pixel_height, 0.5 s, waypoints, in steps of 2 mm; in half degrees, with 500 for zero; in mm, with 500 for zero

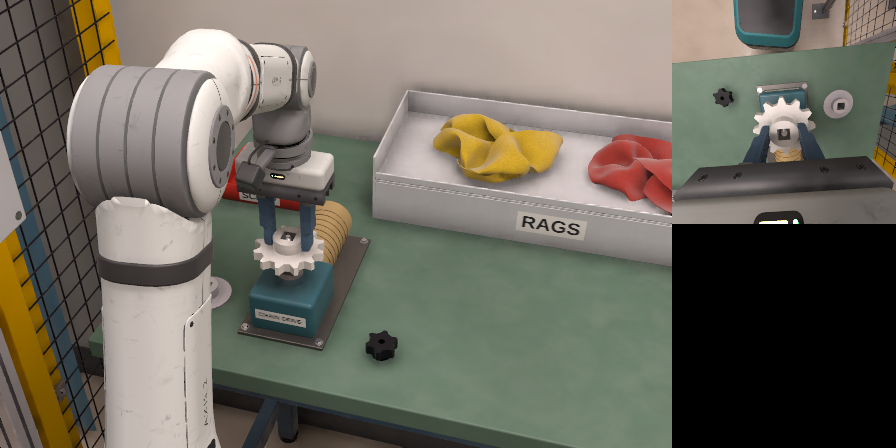R -70 626 827, -1 100 0, -96 -1 29, 39. Camera 1612, -1 59 81, 100 2 0

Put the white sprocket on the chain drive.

R288243487500500500489
